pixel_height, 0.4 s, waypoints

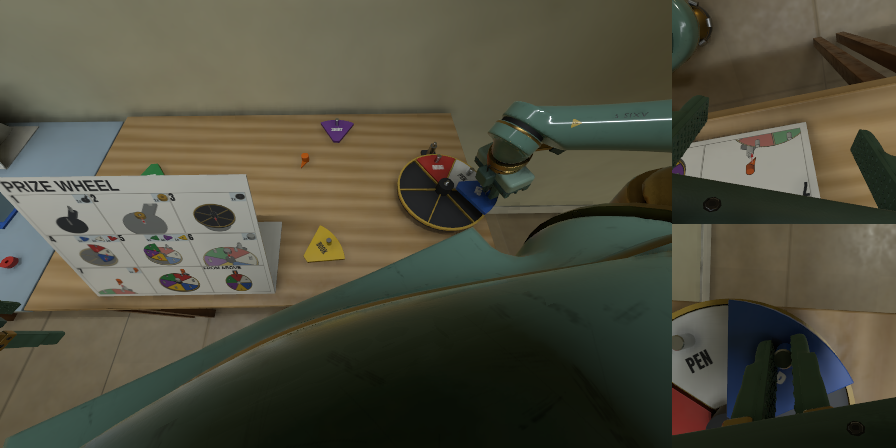R 380 469 313, 35 94 5, 28 -6 -96, 13. L -548 442 16, 0 100 0, -91 0 41, 110. Base. Camera 568, 0 90 43, 100 0 0

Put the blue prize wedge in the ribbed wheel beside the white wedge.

R483196068500500500487 L028321126 B500500500
